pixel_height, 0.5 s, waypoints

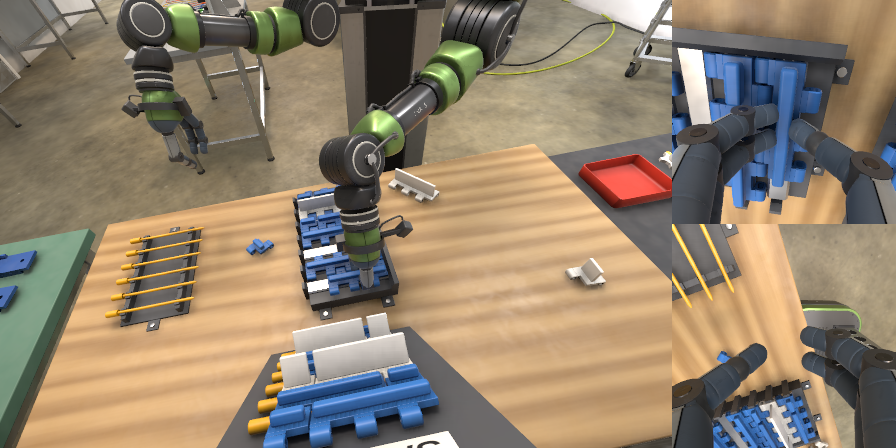R -345 383 538, 0 100 9, 6 -9 99, 27, tips 0 -22 145, 12 21 146, -12 21 146. L -1 517 309, -3 100 9, 16 9 -98, 6, tips 0 12 144, 12 -12 146, -12 -12 146. Base. Camera 576, -8 77 64, 100 10 0

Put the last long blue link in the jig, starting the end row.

R194154193500500500499t500500500i500499499m500499499 L358264078500504500518t500510500i500492500m500492500 B500500500
